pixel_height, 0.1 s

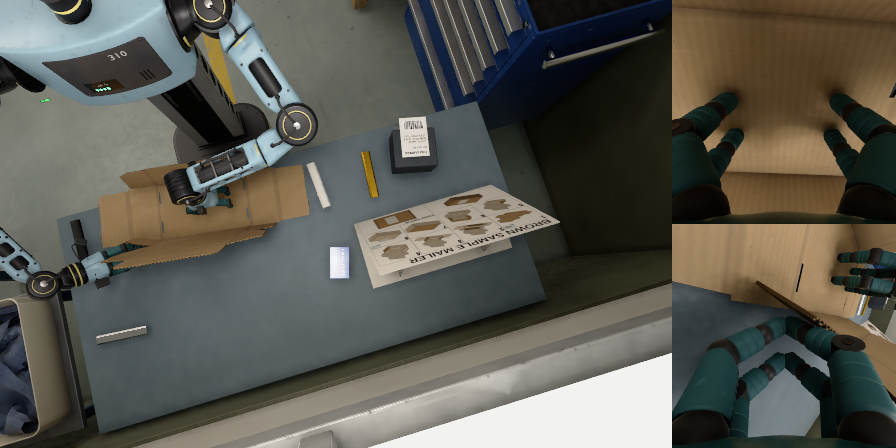R -550 1068 53, 68 62 39, 54 -79 31, 0, tips 19 -4 130, 19 6 131, -19 5 131, -19 -4 130. L -356 1093 201, 0 100 2, 98 0 21, 76, tips 18 46 131, 19 -46 131, -19 -46 131, -19 46 132. Base. Camera 1110, 0 99 13, 100 0 0

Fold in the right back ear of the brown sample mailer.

R137245049496512508500t500524485i500464472m500464472r500535472 L213202008502500500499i500500500m500500501r500495500 B500500500
